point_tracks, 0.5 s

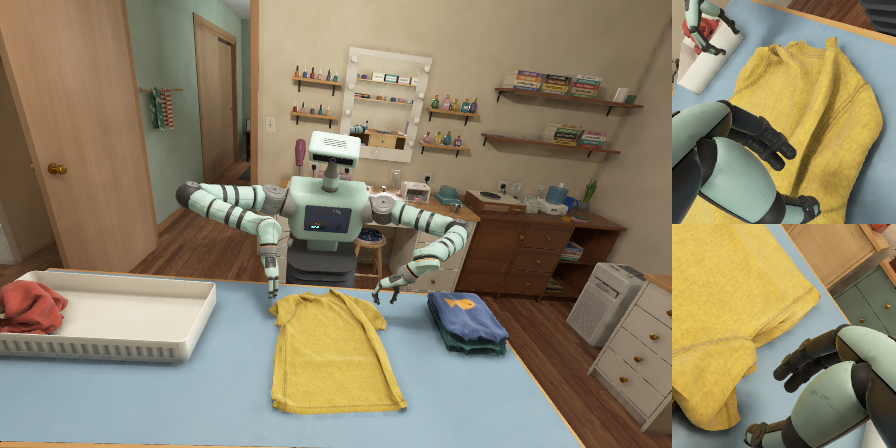R -210 218 998, -12 90 42, 25 44 -86, 40, tips 13 13 105, 18 66 105, 3 65 105. L 165 257 1016, -10 91 41, 99 9 6, 34, tips 13 -16 104, 18 -63 106, 3 -63 105. Base. Camera 1514, 11 -91 -41
0: (272.5, 258.0, 0.948)
1: (270.9, 283.3, 1.024)
2: (272.2, 294.7, 0.972)
3: (0.013, 0.013, 0.105)
4: (0.018, 0.066, 0.105)
5: (0.003, 0.065, 0.105)
10: (390.4, 269.3, 0.967)
11: (391.9, 300.0, 1.018)
12: (376.1, 298.8, 1.015)
13: (0.013, -0.016, 0.104)
14: (0.018, -0.063, 0.106)
15: (0.003, -0.063, 0.105)
base: (0.000, 0.000, 0.000)

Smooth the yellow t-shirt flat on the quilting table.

0: (272.1, 263.2, 0.957)
1: (270.4, 288.3, 1.032)
2: (271.5, 299.7, 0.980)
4: (0.018, 0.067, 0.105)
10: (389.9, 275.1, 0.973)
11: (391.0, 306.0, 1.021)
12: (375.2, 303.5, 1.023)
14: (0.018, -0.063, 0.105)
